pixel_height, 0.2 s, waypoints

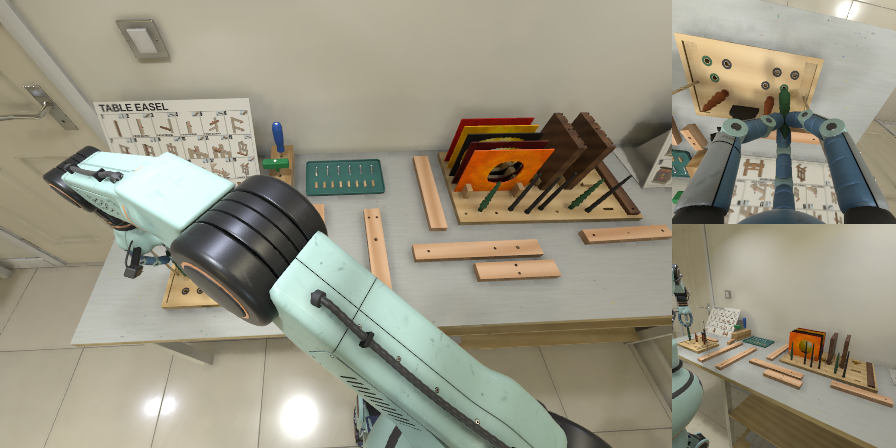R -367 572 290, -2 100 1, -95 -2 31, 6, tips 0 -9 145, 9 5 145, -11 6 145. Base. Camera 742, 0 84 55, 100 0 0

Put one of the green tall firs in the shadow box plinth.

R170253169500500500494t500513493i481491487m518490488 B500500500
